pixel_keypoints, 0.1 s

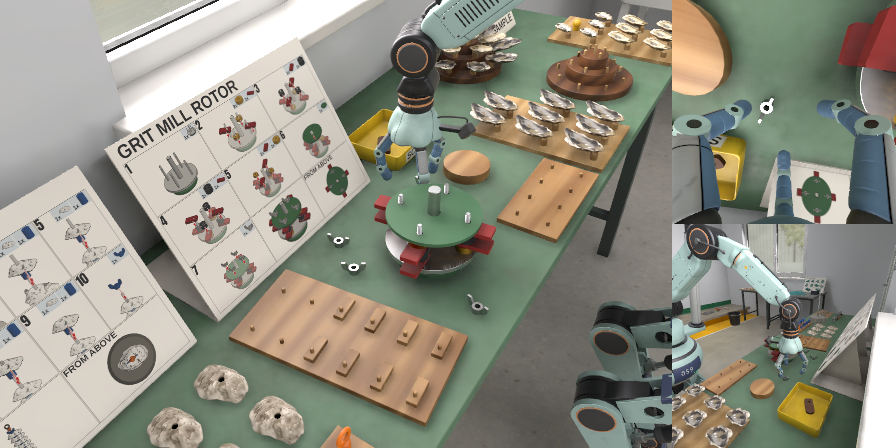R 142 -85 1111, 6 76 65, -78 44 -45, 82, tips 0 -49 147, 43 25 146, -42 24 147. Base. Camera 1441, -6 -76 -65

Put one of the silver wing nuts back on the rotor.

R583340504593404511568446496t500499500i499500500m500500500 B500500500
